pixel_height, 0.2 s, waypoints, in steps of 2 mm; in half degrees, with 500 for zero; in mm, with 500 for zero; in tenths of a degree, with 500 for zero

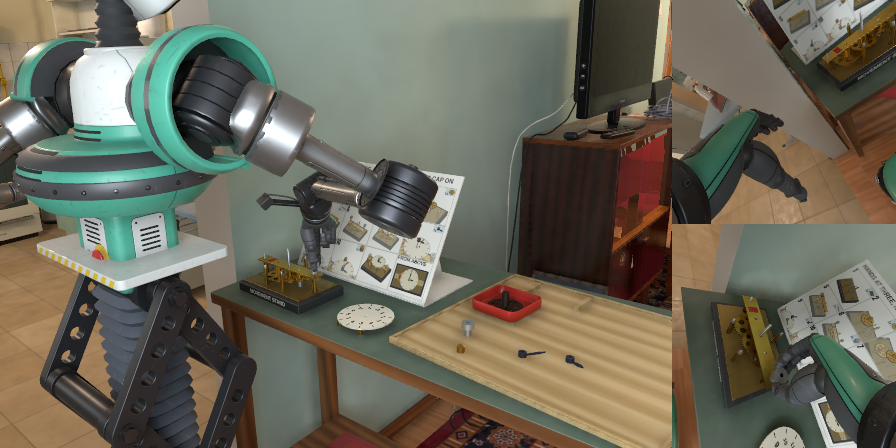R -72 470 1264, 1 100 0, -2 0 100, 16, tips 15 29 124, 24 60 126, 7 59 125, -10 43 56, -22 41 51. L -454 449 1377, -1 100 0, -68 0 -73, 96, tips 15 12 123, 21 -106 124, 4 -106 125, -13 -107 122, -28 -104 102. Base. Camera 1390, -1 29 96, 100 5 0

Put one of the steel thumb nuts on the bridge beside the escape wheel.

R312261460500532500485t504519494i497488496m500494498r500500500l500500500 L156243471 B500500500
